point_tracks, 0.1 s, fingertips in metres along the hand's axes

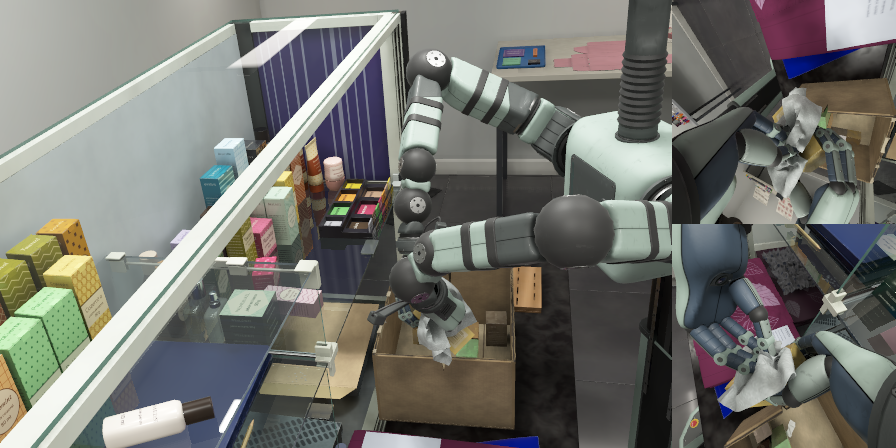R 177 164 1246, 62 78 7, -78 62 -7, 46, tips 12 9 105, 17 68 105, 3 68 105, -10 69 102. L 176 153 1215, -5 -1 100, -78 -62 -4, 0, tips 11 -35 104, 18 -43 106, 3 -41 106, -10 -38 102. Base. Camera 1093, -11 -88 -46
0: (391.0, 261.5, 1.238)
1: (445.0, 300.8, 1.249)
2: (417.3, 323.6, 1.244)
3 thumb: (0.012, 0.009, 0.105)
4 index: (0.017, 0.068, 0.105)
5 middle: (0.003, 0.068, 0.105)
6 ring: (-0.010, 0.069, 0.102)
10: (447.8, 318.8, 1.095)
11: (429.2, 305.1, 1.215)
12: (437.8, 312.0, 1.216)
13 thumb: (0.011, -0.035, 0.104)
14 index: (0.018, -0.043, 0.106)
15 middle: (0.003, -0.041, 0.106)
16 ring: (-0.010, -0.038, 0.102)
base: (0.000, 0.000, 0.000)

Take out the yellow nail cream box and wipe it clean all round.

0: (391.1, 261.4, 1.237)
1: (442.0, 303.2, 1.248)
2: (420.5, 321.0, 1.245)
3 thumb: (0.015, 0.043, 0.096)
4 index: (0.017, 0.048, 0.102)
5 middle: (0.004, 0.057, 0.103)
6 ring: (-0.011, 0.065, 0.102)
10: (455.5, 326.9, 1.097)
11: (436.1, 312.5, 1.217)
12: (444.8, 319.3, 1.217)
13 thumb: (0.017, -0.063, 0.088)
14 index: (0.015, -0.023, 0.096)
15 middle: (0.004, -0.029, 0.099)
